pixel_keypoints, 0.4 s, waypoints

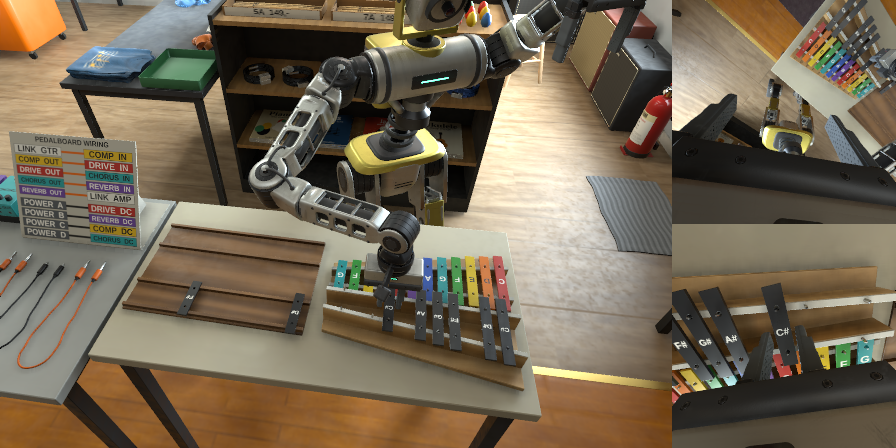R 113 164 920, 0 71 70, -99 -10 10, 28. L 438 -304 754, 0 71 70, -94 24 -24, 110. Base. Camera 852, 0 -71 -70

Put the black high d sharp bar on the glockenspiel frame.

R518540483529599484504594485 L781132499 B500500500
